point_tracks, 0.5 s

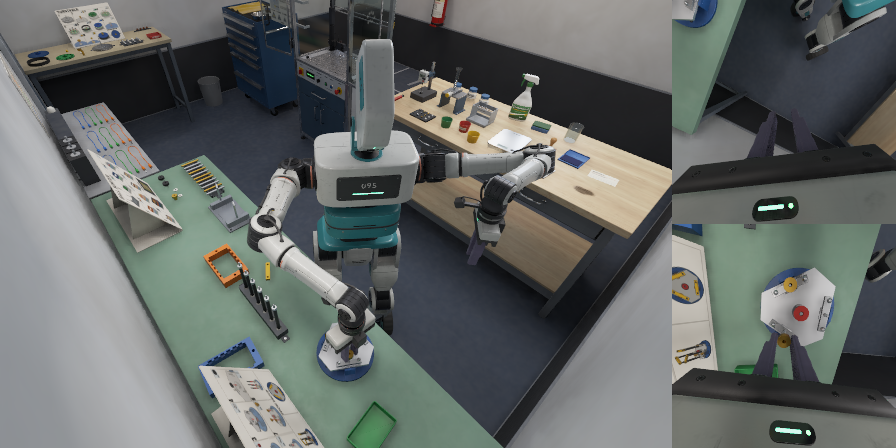R 39 371 1000, 0 71 71, 79 -43 43, 24. L 414 98 1062, 0 71 71, 18 -70 69, 28. Base. Camera 1935, 0 -70 -71
0: (349.8, 332.3, 0.915)
1: (342.5, 357.1, 0.991)
2: (354.4, 348.0, 1.010)
10: (482.8, 227.7, 0.977)
11: (470.3, 249.3, 1.078)
12: (471.8, 261.2, 1.045)
base: (0.000, 0.000, 0.000)

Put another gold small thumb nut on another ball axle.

0: (349.4, 334.3, 0.925)
1: (345.5, 356.2, 1.006)
2: (350.8, 352.1, 1.015)
10: (482.9, 227.6, 0.977)
11: (470.4, 249.3, 1.078)
12: (471.9, 261.2, 1.045)
